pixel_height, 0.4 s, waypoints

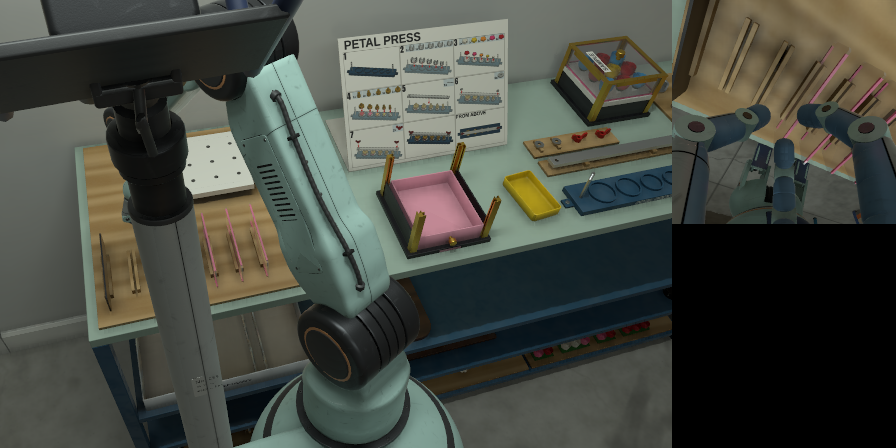R -262 901 761, 1 100 0, 95 -1 30, 26, tips 0 -21 146, 18 10 147, -19 11 147. Base. Camera 1030, 5 75 66, 100 -7 0

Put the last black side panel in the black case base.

R103253078500500501501t500500501i500500500m500500500 B500500500
